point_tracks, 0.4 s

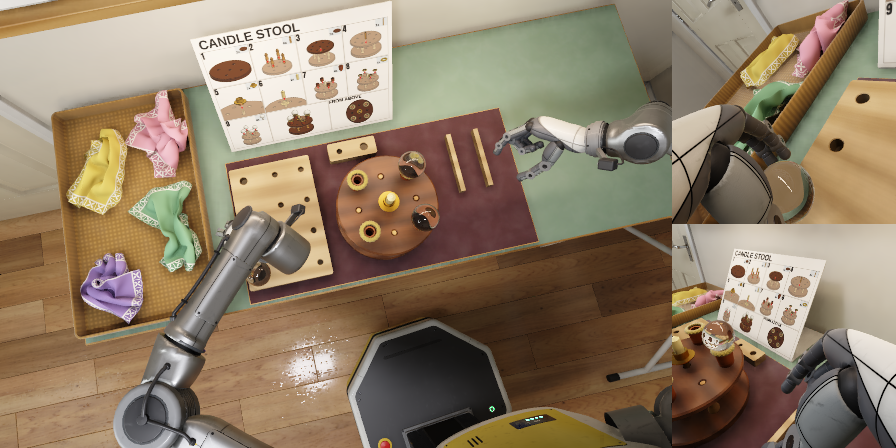R 363 -128 924, -46 49 74, -61 -78 14, 35, tips 13 16 134, 17 86 136, 7 47 80, -11 43 71. L -194 35 1021, -1 18 98, 95 29 -5, 71, tips 11 -7 134, 26 -94 135, 7 -95 135, -11 -43 71. Base. Camera 1087, 0 -18 -98
0: (558.0, 123.5, 0.835)
1: (518.8, 171.6, 0.920)
2: (501.3, 151.5, 0.928)
3: (0.013, 0.016, 0.134)
4: (0.017, 0.086, 0.136)
5: (0.007, 0.047, 0.080)
6: (-0.011, 0.043, 0.071)
10: (240.0, 229.8, 0.903)
11: (269.4, 244.1, 1.019)
12: (231.9, 232.4, 1.023)
13: (0.011, -0.007, 0.134)
14: (0.026, -0.094, 0.135)
15: (0.007, -0.095, 0.135)
16: (-0.011, -0.043, 0.071)
base: (0.000, 0.000, 0.000)

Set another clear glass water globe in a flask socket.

0: (558.0, 123.4, 0.835)
1: (518.8, 171.6, 0.920)
2: (501.2, 151.4, 0.928)
3: (0.013, 0.015, 0.134)
5: (0.007, 0.047, 0.079)
6: (-0.011, 0.044, 0.071)
10: (240.1, 229.8, 0.903)
11: (267.4, 243.4, 1.020)
12: (234.1, 233.1, 1.023)
13: (0.013, -0.013, 0.134)
14: (0.026, -0.089, 0.135)
15: (0.007, -0.089, 0.135)
